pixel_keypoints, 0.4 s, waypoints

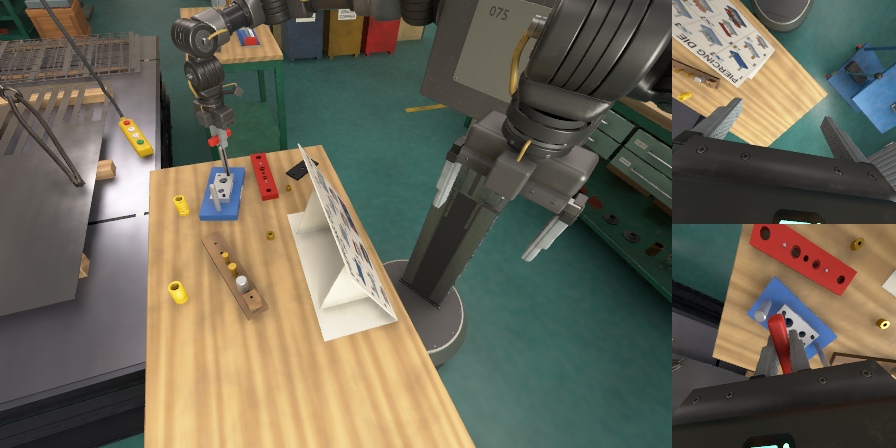R -344 -244 993, -7 65 75, 85 43 -30, 15. L 182 -3 409, -6 65 76, 74 54 -40, 110. Base. Camera 1635, 6 -65 -76

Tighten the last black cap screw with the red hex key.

R376323503383376502386381503 L695372501 B500500500
